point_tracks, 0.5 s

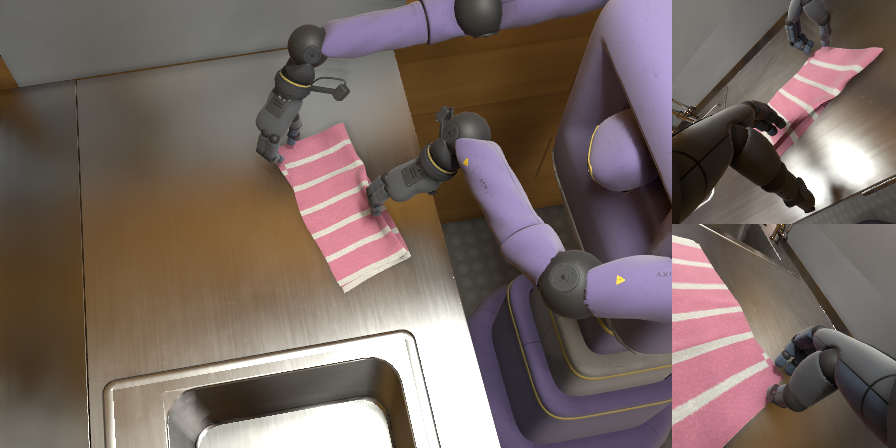R -95 -139 1463, 2 46 89, -67 66 -33, 25, tips 17 20 106, 26 61 107, 7 61 107. L 115 -46 1394, 8 44 89, 96 -27 5, 83, tips 17 11 104, 26 -92 106, 7 -92 106. Camera 1262, -1 -46 -89
0: (277.1, 106.9, 1.357)
1: (291.1, 138.1, 1.471)
2: (273.7, 153.9, 1.456)
3: (0.017, 0.020, 0.106)
4: (0.026, 0.061, 0.107)
5: (0.007, 0.061, 0.107)
10: (401.4, 161.1, 1.287)
11: (430.4, 188.4, 1.397)
12: (373.4, 204.5, 1.392)
13: (0.017, 0.011, 0.104)
14: (0.026, -0.092, 0.106)
15: (0.007, -0.092, 0.106)

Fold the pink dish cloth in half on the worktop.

0: (276.5, 108.4, 1.363)
1: (290.4, 139.4, 1.477)
2: (273.2, 155.1, 1.462)
10: (402.5, 164.6, 1.300)
11: (431.1, 191.4, 1.410)
12: (374.6, 207.3, 1.405)
